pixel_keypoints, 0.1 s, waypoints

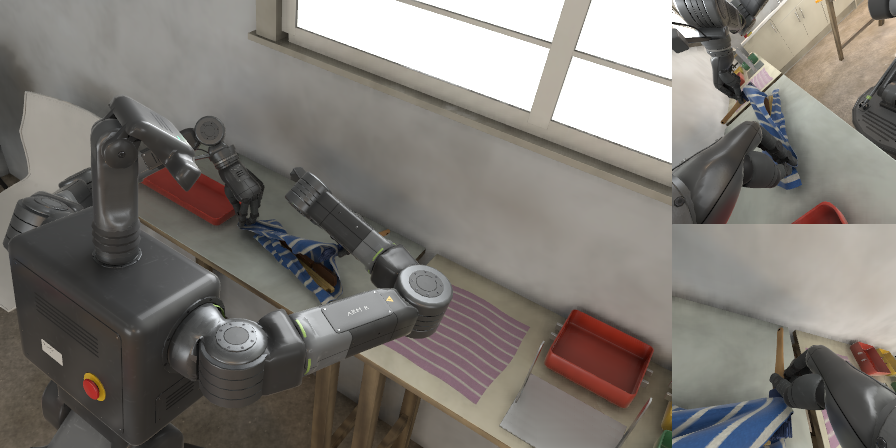R 17 59 1338, -10 74 67, 91 -20 36, 0, tips 34 56 118, 17 59 125, 4 35 115, -10 43 56, -22 42 51. L -222 -10 1449, -1 79 61, -76 -41 51, 0, tips 13 -44 124, 25 -50 126, 7 -54 127, -10 -43 56, -22 -42 51. Base. Camera 1757, 7 -77 -64

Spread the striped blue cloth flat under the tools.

R514477499505540500513537499t488523484i502480492m500501501r501499500l500500500 L401431499402491499408496499t508461477i492520490m497524485r500500500l501501501 B500500499
